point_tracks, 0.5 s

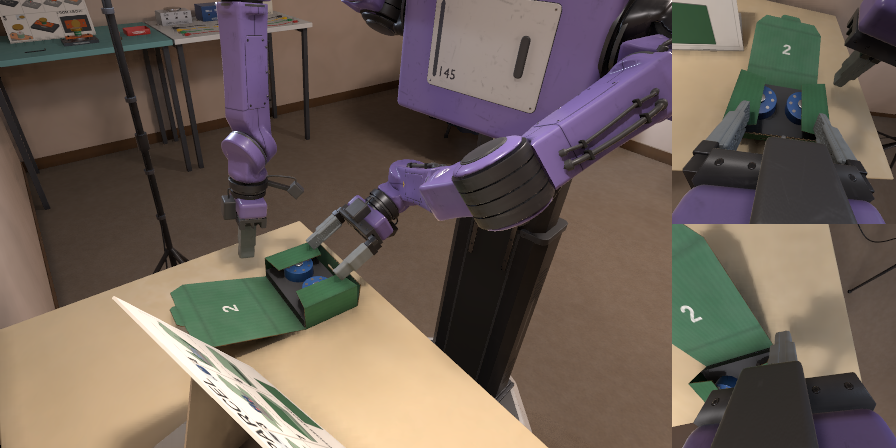R -174 52 869, -12 88 46, -38 -47 80, 0. L -16 59 836, -74 67 -8, -51 -49 70, 93. Base. Camera 589, 1 -82 -57
0: (247.1, 193.4, 0.813)
1: (246.5, 252.2, 0.861)
2: (244.3, 246.9, 0.877)
10: (373.7, 212.0, 0.845)
11: (312.1, 239.0, 0.876)
12: (342.5, 271.9, 0.796)
base: (0.000, 0.000, 0.000)

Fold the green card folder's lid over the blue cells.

0: (204.9, 201.9, 0.812)
1: (214.7, 264.0, 0.844)
2: (216.4, 259.6, 0.863)
10: (373.0, 215.0, 0.845)
11: (312.0, 242.7, 0.878)
12: (342.6, 275.8, 0.797)
